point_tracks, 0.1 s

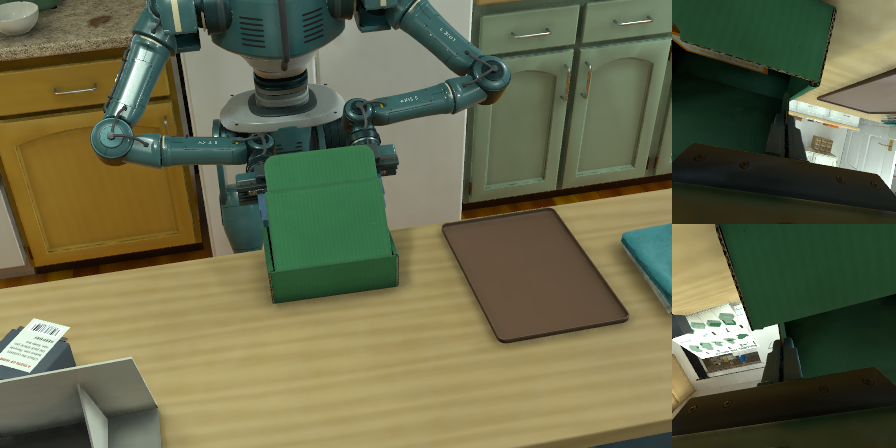R -129 -10 1654, 14 69 -71, 99 -14 6, 2. L 82 -39 1670, 19 87 -46, 98 -12 16, 2. Base. Camera 1938, -4 -81 -59
0: (262.9, 177.6, 1.740)
1: (262.3, 218.8, 1.654)
2: (273.7, 217.2, 1.655)
10: (365.0, 151.6, 1.725)
11: (382.9, 202.2, 1.672)
12: (371.8, 203.6, 1.668)
base: (0.000, 0.000, 0.000)

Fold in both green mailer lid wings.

0: (262.2, 180.7, 1.746)
1: (261.9, 220.3, 1.657)
2: (273.7, 218.6, 1.659)
10: (365.6, 154.0, 1.731)
11: (383.6, 203.4, 1.674)
12: (372.1, 204.9, 1.671)
